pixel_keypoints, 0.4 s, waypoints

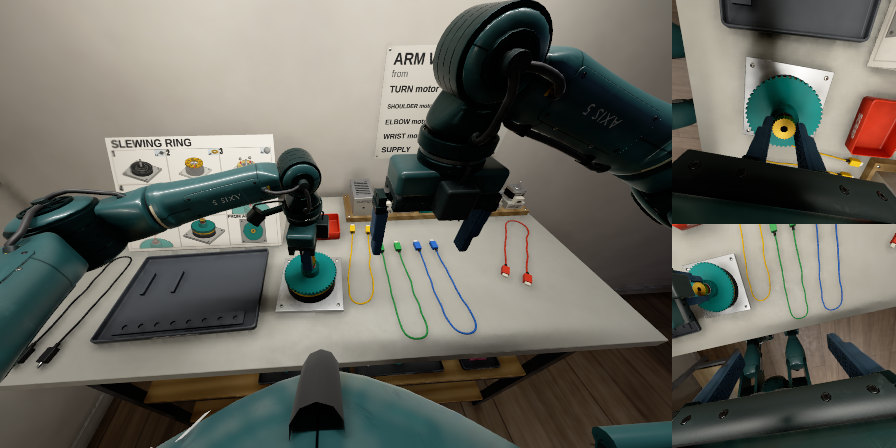R 116 26 316, 0 75 66, 100 -4 4, 110. L -59 75 498, 0 75 66, 4 -66 75, 29. Base. Camera 484, 0 -75 -66

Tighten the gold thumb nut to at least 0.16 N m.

L467487500476539494469560507 B500500500
